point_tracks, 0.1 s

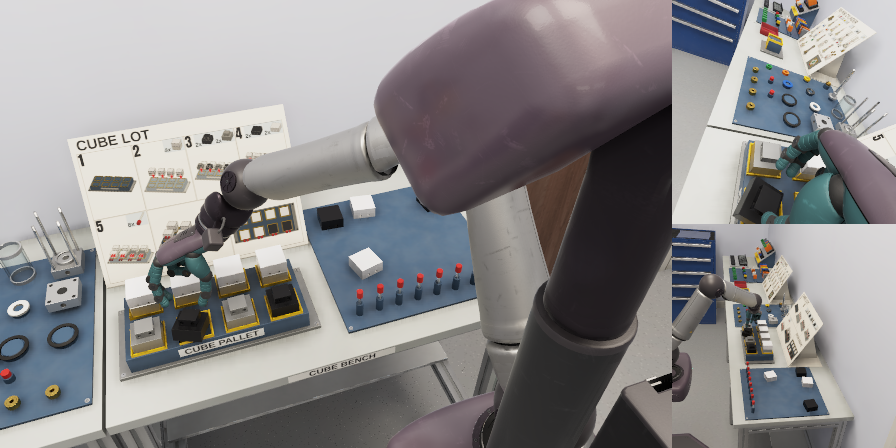R -251 124 895, -2 87 49, -100 -5 5, 46, tips 15 16 124, 24 77 125, 6 77 125, -10 40 66, -22 39 60. Base. Camera 1602, -2 -76 -65
0: (174.7, 235.2, 0.836)
1: (203.2, 298.6, 0.893)
2: (164.2, 296.4, 0.896)
3: (0.015, 0.016, 0.124)
4: (0.024, 0.077, 0.125)
5: (0.006, 0.077, 0.125)
6: (-0.010, 0.040, 0.066)
7: (-0.022, 0.039, 0.060)
base: (0.000, 0.000, 0.000)

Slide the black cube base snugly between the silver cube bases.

0: (175.5, 236.4, 0.838)
1: (204.0, 299.2, 0.896)
2: (164.8, 297.1, 0.899)
6: (-0.010, 0.040, 0.067)
7: (-0.021, 0.039, 0.060)
